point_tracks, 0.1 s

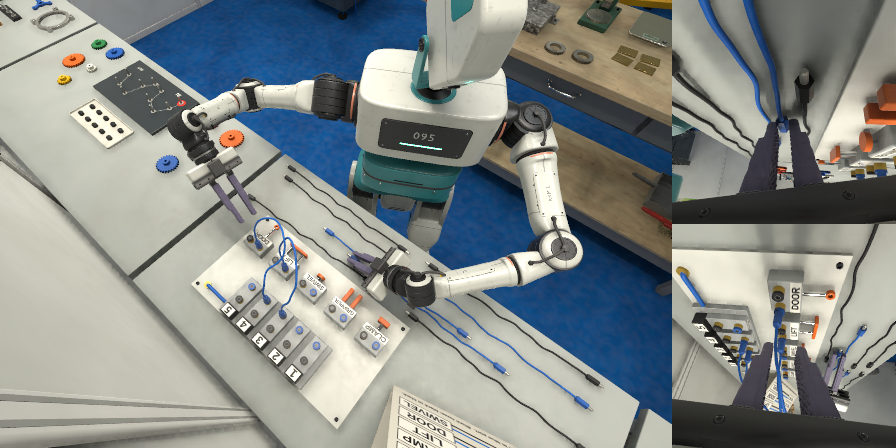R -239 -25 895, 47 81 35, 75 -57 33, 28. L 54 99 968, -52 -19 84, -63 74 -22, 14. Base. Camera 1767, 0 -49 -87
0: (218.2, 174.5, 0.853)
1: (237.3, 218.6, 0.887)
2: (252.4, 208.4, 0.903)
10: (380.2, 270.1, 0.868)
11: (350.2, 262.0, 0.965)
12: (357.6, 252.9, 0.972)
base: (0.000, 0.000, 0.000)

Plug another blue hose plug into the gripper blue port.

0: (218.2, 174.6, 0.853)
1: (237.3, 218.7, 0.887)
2: (252.3, 208.5, 0.903)
10: (380.1, 267.2, 0.857)
11: (351.2, 258.0, 0.955)
12: (355.6, 252.6, 0.960)
